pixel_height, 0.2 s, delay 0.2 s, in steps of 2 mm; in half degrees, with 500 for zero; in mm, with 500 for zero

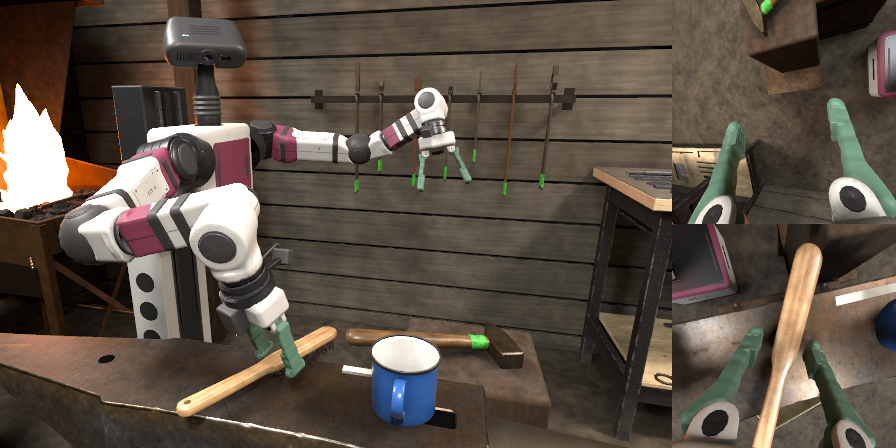R -84 348 552, 23 94 26, 74 0 -68, 52. L 268 201 1087, 14 91 -39, -97 21 14, 100. Camera 1185, 0 27 96, 100 0 0

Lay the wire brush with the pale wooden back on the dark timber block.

R279359414500500500460 L443182492
